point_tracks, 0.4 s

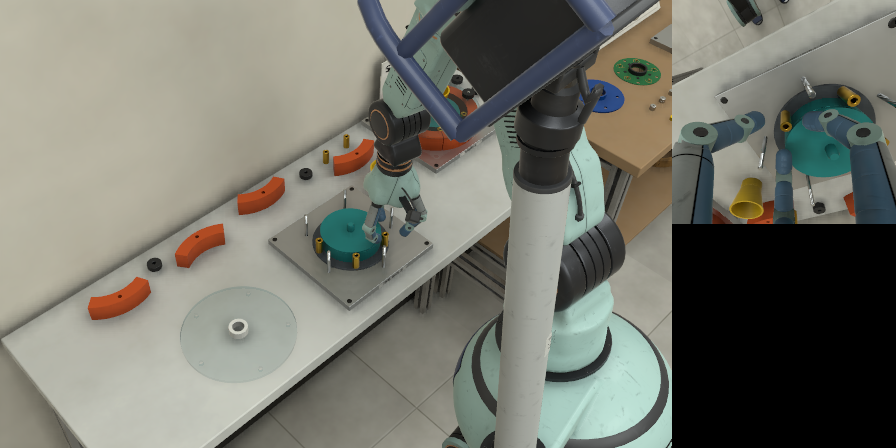R 91 5 1424, -3 68 73, -98 -15 11, 43, tips 0 -30 147, 25 15 146, -25 15 147. Base. Camera 1932, 1 -69 -72
0: (391.7, 177.1, 1.336)
1: (403.9, 228.5, 1.421)
2: (368.9, 223.1, 1.428)
3: (0.000, -0.030, 0.147)
4: (0.025, 0.015, 0.146)
5: (-0.025, 0.015, 0.147)
base: (0.000, 0.000, 0.000)

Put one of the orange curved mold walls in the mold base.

0: (390.5, 157.3, 1.329)
1: (403.9, 210.1, 1.414)
2: (366.7, 205.2, 1.420)
3: (0.000, -0.031, 0.147)
4: (0.027, 0.016, 0.146)
5: (-0.027, 0.016, 0.147)
